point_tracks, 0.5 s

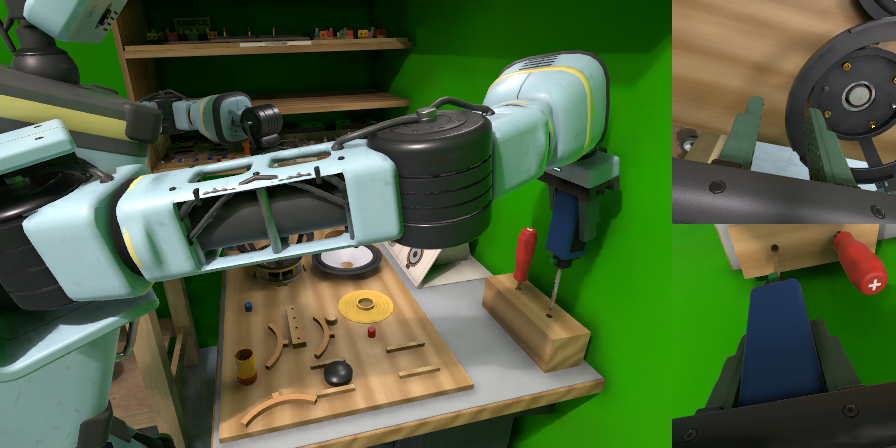R 362 1 604, 31 82 47, -27 -40 88, 42. L -159 -39 969, 3 91 41, 23 40 -89, 34. Base. Camera 505, -3 -91 -42
0: (569.8, 152.0, 0.547)
1: (589.1, 232.1, 0.577)
2: (557.0, 215.7, 0.631)
10: (264.7, 159.0, 0.919)
11: (270.8, 211.0, 0.945)
12: (268.9, 203.1, 0.993)
base: (0.000, 0.000, 0.000)

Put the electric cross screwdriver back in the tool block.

0: (565.6, 169.4, 0.558)
1: (582.0, 245.6, 0.592)
2: (555.8, 231.0, 0.638)
10: (264.6, 159.0, 0.919)
11: (270.7, 211.0, 0.945)
12: (268.8, 203.1, 0.993)
